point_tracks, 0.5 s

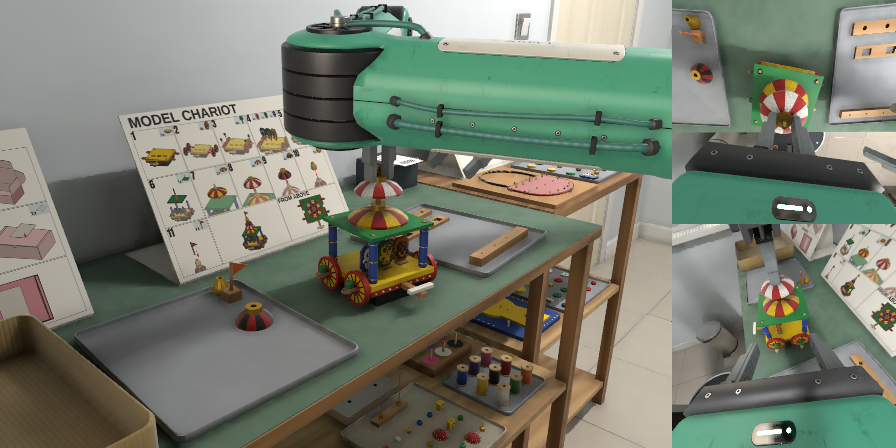R 198 -101 1047, -68 67 -28, -58 -27 77, 75. L 67 -81 952, 0 94 34, 81 -20 55, 23. Base. Camera 436, 0 -94 -33
0: (493.9, 120.2, 1.081)
1: (471.8, 169.5, 1.010)
2: (431.6, 158.8, 1.083)
10: (379.6, 92.9, 0.911)
11: (388.5, 169.1, 0.963)
12: (367.1, 173.3, 0.940)
base: (0.000, 0.000, 0.000)

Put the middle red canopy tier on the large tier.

0: (494.0, 120.1, 1.081)
1: (471.9, 169.4, 1.010)
2: (431.7, 158.8, 1.083)
10: (379.4, 106.5, 0.917)
11: (382.6, 182.6, 0.964)
12: (372.7, 184.7, 0.953)
